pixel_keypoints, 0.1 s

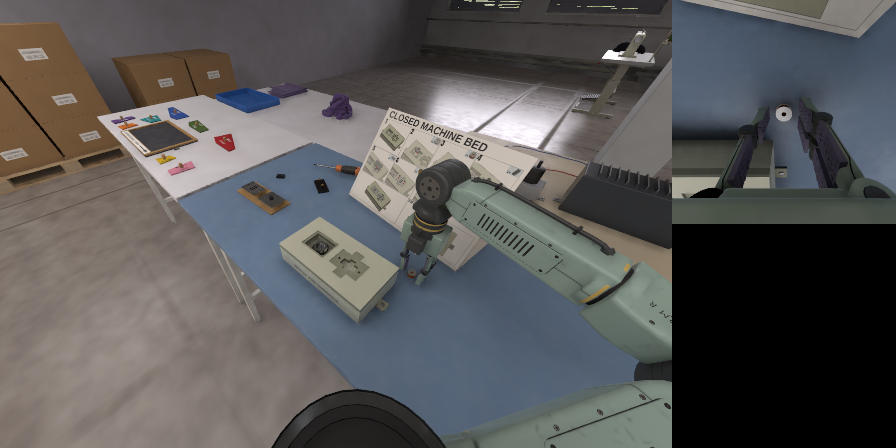R 188 109 592, 0 74 67, 73 46 -51, 37. Base. Head 12 42. Camera 504, 0 -74 -67

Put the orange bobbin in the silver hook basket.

R588513500570560489581571511
